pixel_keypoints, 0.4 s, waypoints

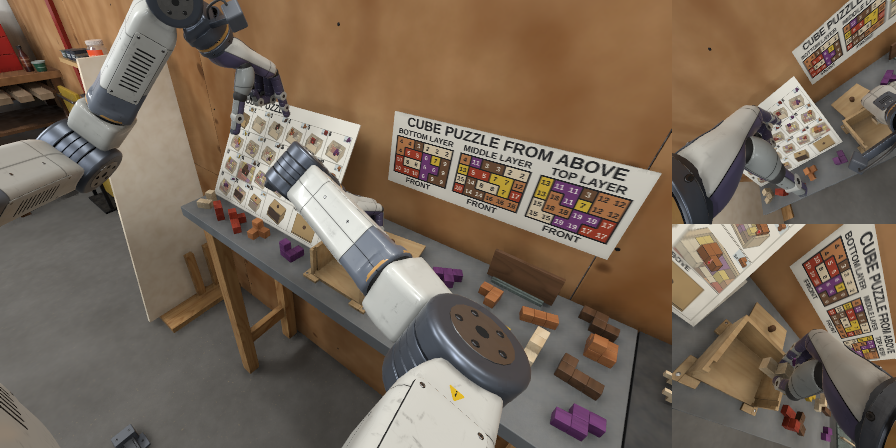R 49 45 647, 24 87 42, 66 -47 59, 6, tips 15 32 124, 16 62 126, 6 44 66, -10 42 58, -21 41 53. L -134 -191 610, 0 81 59, -65 45 -62, 72, tips 15 12 123, 15 -106 124, 6 -44 74, -10 -40 66, -22 -39 60. Camera 516, 0 -81 -59

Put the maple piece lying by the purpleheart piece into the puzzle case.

R510470531521555531526547525t500506499i501494498m500500500r500499501l500500500 L416232500406351503444334497t500500500i500500500m500500501r500500500l500499501
